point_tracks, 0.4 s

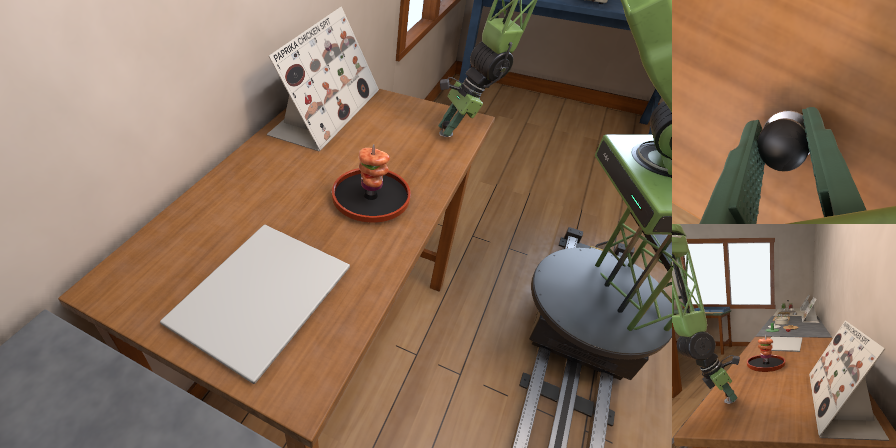R 331 -285 1450, -43 71 56, -20 -68 71, 30. Base. Camera 815, -1 -72 -69
0: (465.1, 96.7, 1.383)
1: (445.6, 134.8, 1.432)
2: (439.6, 126.0, 1.468)
base: (0.000, 0.000, 0.000)

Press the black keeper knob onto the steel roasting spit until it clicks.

0: (466.5, 85.3, 1.351)
1: (444.5, 122.0, 1.411)
2: (442.1, 118.5, 1.425)
